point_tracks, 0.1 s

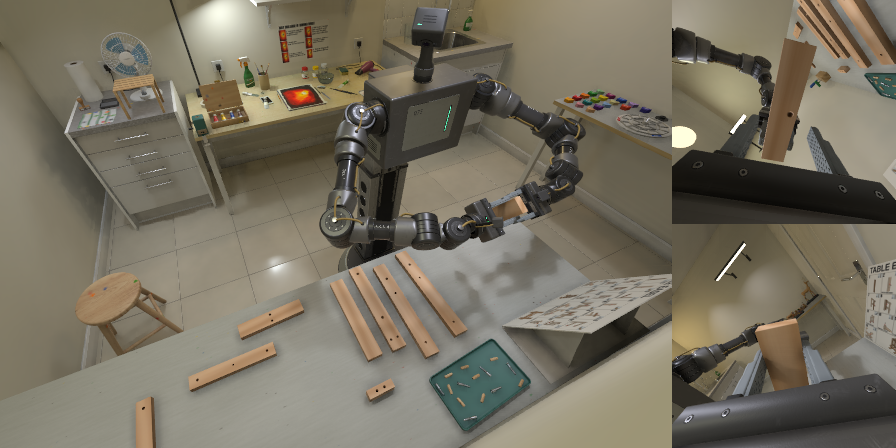R 499 -41 872, 90 -32 29, 39 90 -19, 47. L 553 -45 957, -90 33 -28, 39 90 -19, 68. Base. Camera 975, -2 -69 -73
0: (476.4, 222.3, 0.837)
1: (502.7, 198.4, 0.878)
2: (514.3, 219.3, 0.865)
10: (537.3, 197.1, 0.991)
11: (517.1, 221.1, 0.949)
12: (503.3, 196.3, 0.966)
base: (0.000, 0.000, 0.000)

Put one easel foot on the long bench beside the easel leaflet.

0: (476.5, 222.0, 0.838)
1: (503.6, 199.6, 0.877)
2: (513.6, 217.4, 0.866)
10: (537.3, 196.9, 0.991)
11: (517.1, 220.9, 0.949)
12: (503.3, 196.0, 0.966)
base: (0.000, 0.000, -0.104)
